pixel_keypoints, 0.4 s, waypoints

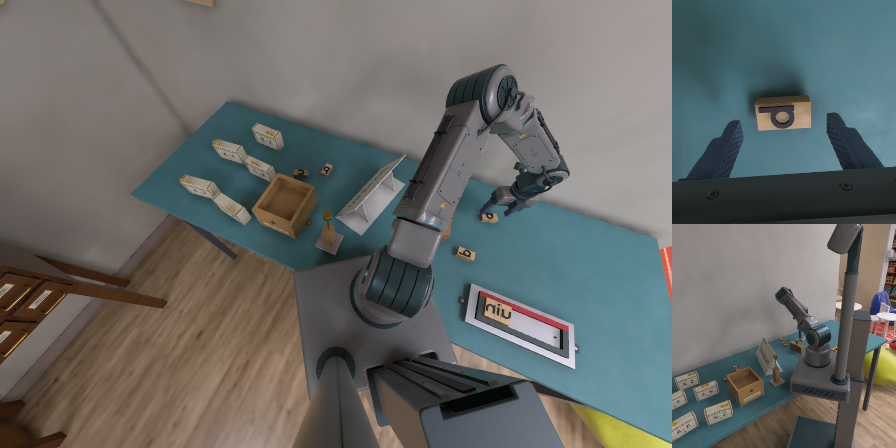R 571 -43 802, 0 46 89, 100 8 -4, 76. Base. Head -12 63. Camera 747, 0 -45 -89

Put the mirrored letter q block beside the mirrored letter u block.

R676458532640484529666488528 B500500500 E500499
